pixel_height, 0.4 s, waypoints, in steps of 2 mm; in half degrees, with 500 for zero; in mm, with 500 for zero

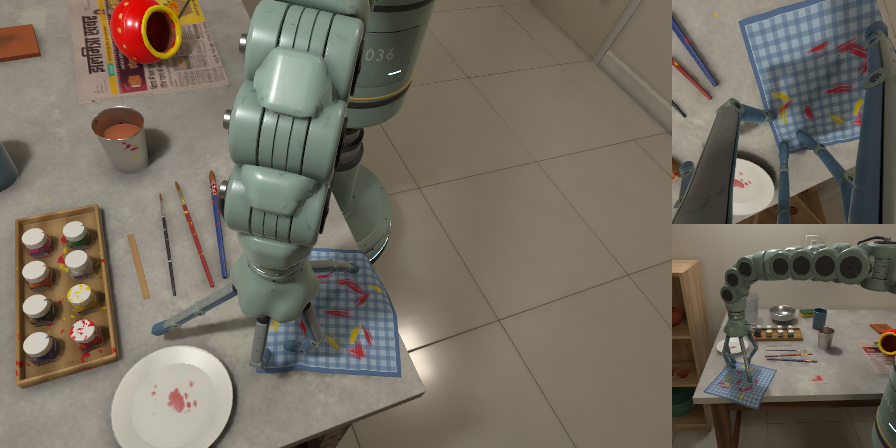R -7 596 246, 0 100 0, 39 0 -92, 40, tips 0 -27 192, 138 -45 165, 15 21 192, -15 21 192, -137 -44 167. Camera 1368, 11 80 59, 99 -13 0

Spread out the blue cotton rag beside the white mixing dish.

R271333385500500500499t500500500i500500500m500499500r499502500l497499497
